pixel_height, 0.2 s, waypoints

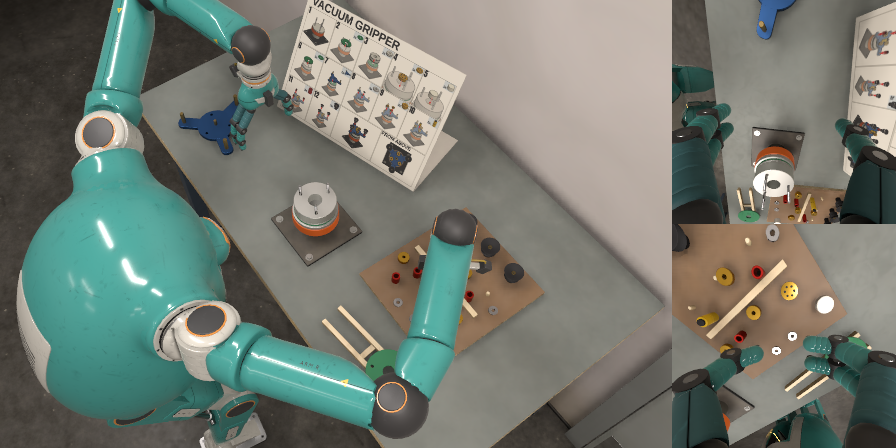R 189 1165 539, -1 100 0, -4 0 -100, 40, tips 0 -30 134, 12 26 130, -12 28 130. L -161 1113 908, 0 100 0, 76 0 64, 116, tips 0 67 145, 12 -66 147, -12 -66 146. Base. Camera 1284, 0 86 51, 100 0 0

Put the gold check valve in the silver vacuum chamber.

R448297102500469499496t500504495i500496499m500495499 L263125171500500500501t500500500i500500500m500500501 B500500500
